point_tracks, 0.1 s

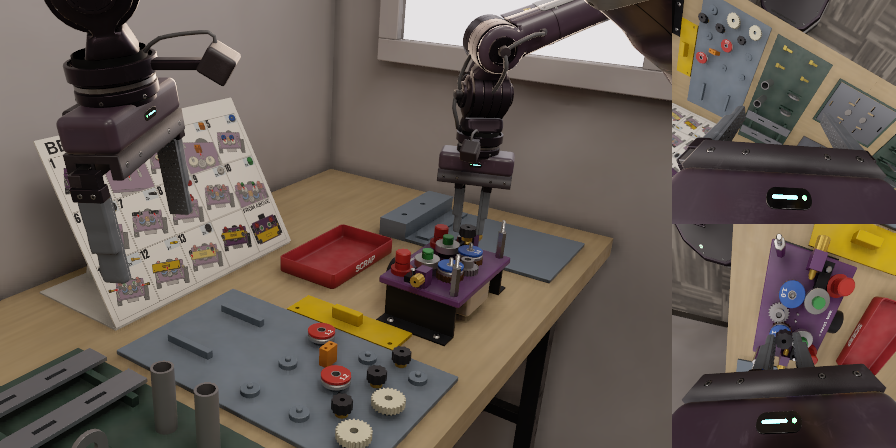R 211 1 1100, -4 92 38, -97 -13 22, 24. L -161 7 597, 8 89 46, -23 46 -86, 110. Base. Camera 541, 3 -93 -38
0: (476.7, 151.1, 1.055)
1: (481.9, 225.7, 1.095)
2: (453.7, 221.9, 1.105)
10: (118.0, 95.9, 0.542)
11: (110.6, 269.8, 0.541)
12: (180.3, 198.0, 0.652)
base: (0.000, 0.000, 0.000)

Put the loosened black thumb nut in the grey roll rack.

0: (456.8, 152.9, 1.023)
1: (461.1, 230.8, 1.058)
2: (437.3, 224.5, 1.079)
10: (117.4, 96.3, 0.541)
11: (110.1, 270.3, 0.541)
12: (179.9, 198.3, 0.652)
